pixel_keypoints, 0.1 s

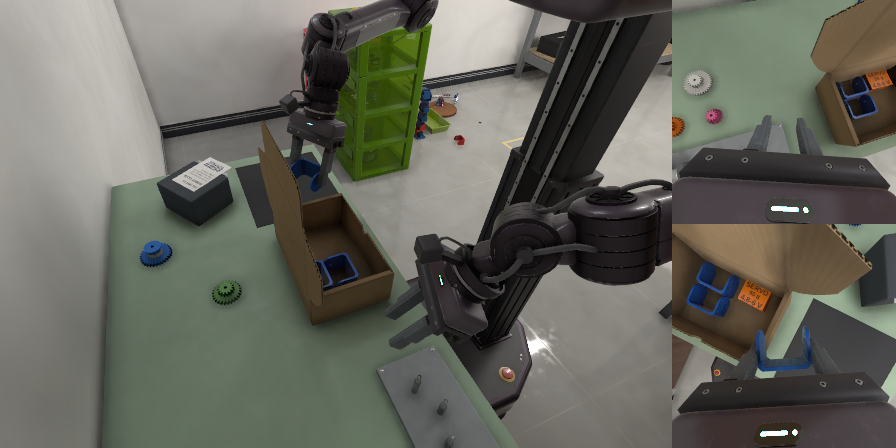R -58 -107 790, -20 87 45, -80 -41 43, 66. L 86 142 522, -58 60 55, -3 -69 72, 36. Base. Camera 1396, 0 -72 -69

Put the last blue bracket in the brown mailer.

R494357447490455453467429461 L625584499 B500500500
